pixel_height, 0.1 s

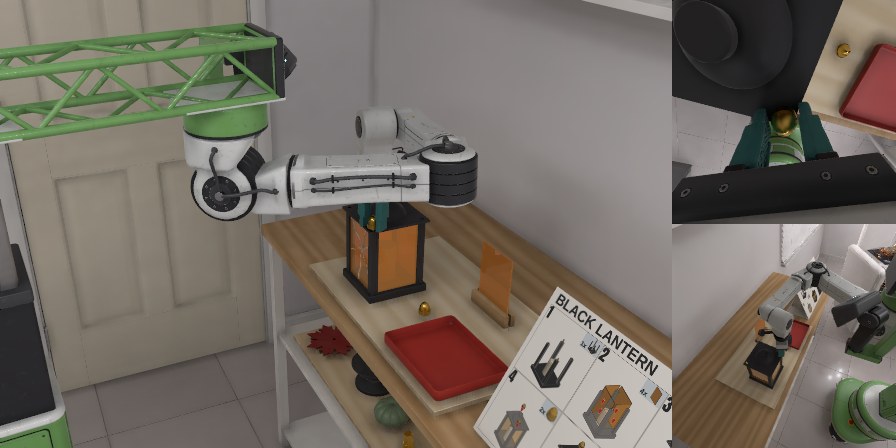R 76 736 1512, 0 100 0, 79 0 -62, 33. Base. Camera 949, 0 44 90, 100 1 0

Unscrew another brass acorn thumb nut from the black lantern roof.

R372222213500553500500
